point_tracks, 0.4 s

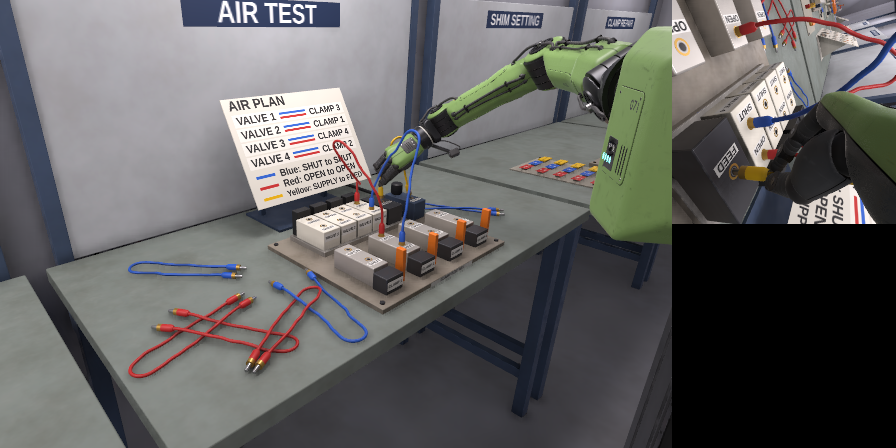R 127 -118 1239, -50 58 64, -64 25 -73, 0, tips 19 39 125, 21 56 126, 6 32 89, -10 39 106. Base. Camera 1361, 0 -92 -39
0: (408.5, 149.1, 1.162)
1: (383.9, 178.8, 1.247)
2: (379.8, 180.1, 1.232)
3: (0.019, 0.039, 0.125)
4: (0.021, 0.056, 0.126)
5: (0.006, 0.032, 0.089)
6: (-0.010, 0.039, 0.106)
base: (0.000, 0.000, 0.000)

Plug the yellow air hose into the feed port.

0: (408.7, 149.8, 1.163)
1: (384.1, 179.5, 1.247)
2: (380.0, 180.9, 1.233)
3: (0.020, 0.041, 0.124)
4: (0.021, 0.054, 0.125)
5: (0.006, 0.033, 0.091)
6: (-0.010, 0.037, 0.105)
